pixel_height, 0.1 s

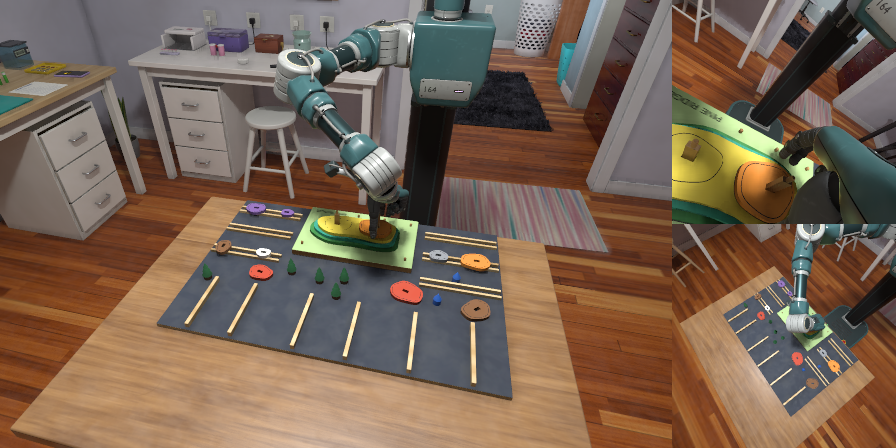R 103 593 797, 0 100 1, 38 -1 92, 75, tips 15 1 124, 24 91 126, 6 92 125, -10 40 66, -22 39 59. Camera 667, 0 60 80, 100 0 0

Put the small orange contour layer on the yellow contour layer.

R379213096500500500499t500500500i500500500m500500500r500500500l500500501
